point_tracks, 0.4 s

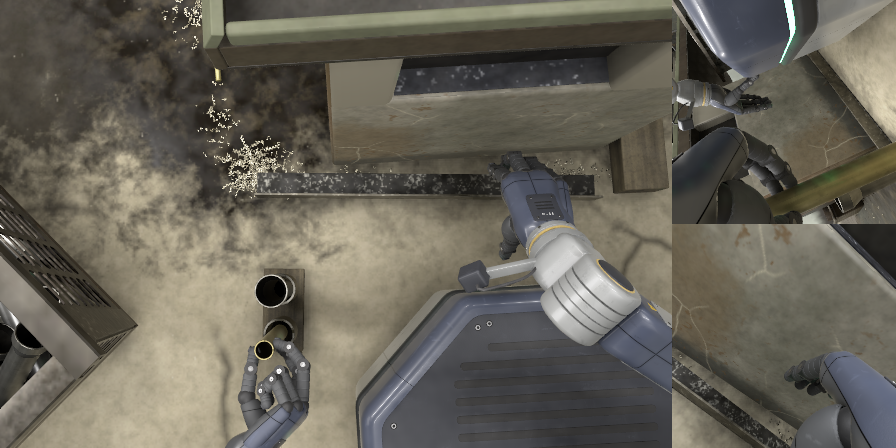R 224 -19 754, 1 10 100, -6 -99 10, 96, tips 15 -12 123, 21 106 124, 4 106 125, -13 107 122, -28 104 102. L -89 169 726, -22 -88 41, -97 24 -2, 18, tips 13 -31 124, 22 -63 125, 5 -64 125, -10 -43 56, -22 -42 51. Camera 978, -1 -9 -100
0: (530.8, 196.0, 0.634)
1: (504.6, 251.5, 0.748)
2: (496.9, 166.5, 0.759)
3: (0.015, -0.012, 0.123)
4: (0.021, 0.106, 0.124)
5: (0.004, 0.106, 0.125)
6: (-0.013, 0.107, 0.122)
7: (-0.028, 0.104, 0.102)
10: (283.5, 448.9, 0.677)
11: (252.5, 355.8, 0.726)
12: (280.6, 348.8, 0.727)
13: (0.013, -0.031, 0.124)
14: (0.022, -0.063, 0.125)
15: (0.005, -0.064, 0.125)
16: (-0.010, -0.043, 0.056)
17: (-0.022, -0.042, 0.051)

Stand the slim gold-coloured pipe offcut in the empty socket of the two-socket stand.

0: (530.9, 195.9, 0.635)
1: (504.5, 251.4, 0.749)
2: (496.9, 166.5, 0.760)
10: (284.3, 441.8, 0.704)
11: (260.1, 351.3, 0.754)
12: (276.5, 347.2, 0.755)
13: (0.018, -0.070, 0.104)
14: (0.020, -0.041, 0.116)
15: (0.005, -0.044, 0.116)
16: (-0.010, -0.044, 0.056)
17: (-0.021, -0.041, 0.052)
